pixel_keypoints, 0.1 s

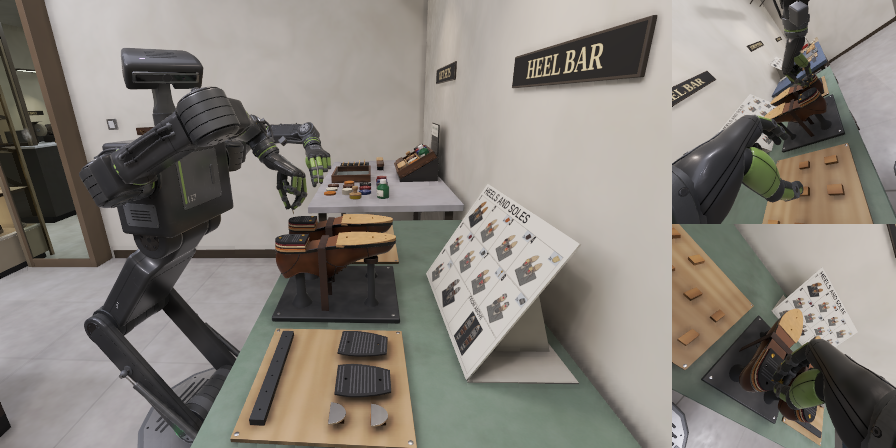R -122 -53 972, -2 100 9, 100 3 -9, 0, tips 15 38 124, 24 52 125, 6 55 125, -10 41 63, -22 39 58. L -67 -145 1226, 13 99 -1, -22 4 97, 67, tips 15 -6 124, 24 -88 126, 7 -87 126, -10 -41 66, -22 -39 59. Base. Camera 1285, -4 -95 -32

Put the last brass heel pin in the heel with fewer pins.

R455407501453474501457473502t500501500i499499501m500499500r500500500l500500500 L475384500477438496482432504t500499500i500500500m500500500r500500500l500500499 B500500500
